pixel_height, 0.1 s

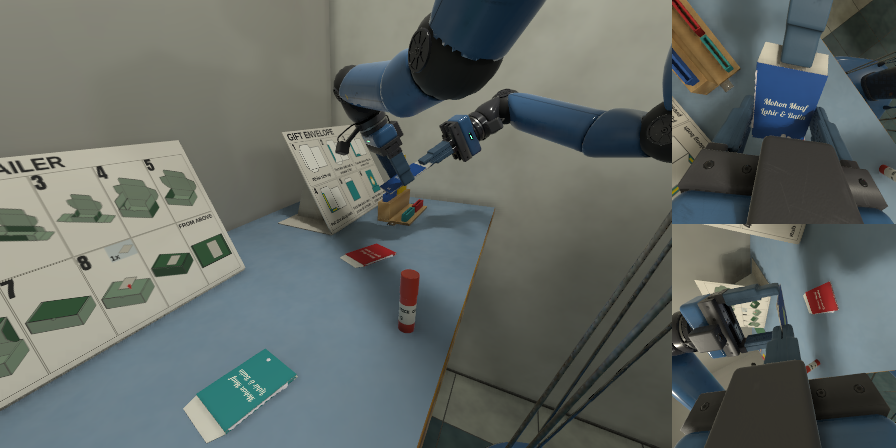R 209 120 722, -83 53 -18, 51 85 11, 0. L 146 147 709, 51 85 11, 21 0 -98, 69. Base. Camera 321, -1 35 94, 100 2 0

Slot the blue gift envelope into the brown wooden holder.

R425161201500500501500 L399174174500500500516 B500500500
